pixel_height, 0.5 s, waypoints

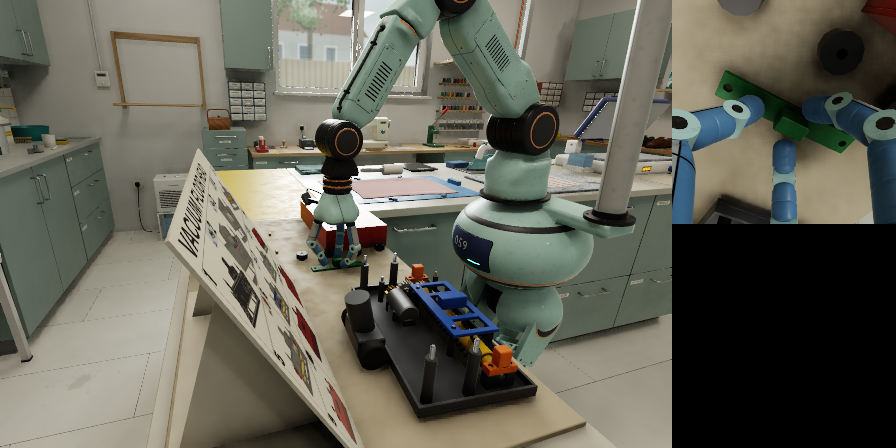R 6 321 698, 0 100 1, 95 0 31, 32, tips 0 -24 147, 20 12 146, -21 12 146. Base. Camera 353, 1 33 94, 100 -2 0

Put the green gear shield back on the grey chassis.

R334258029500500500491t500505500i497498500m504498500 B500500500
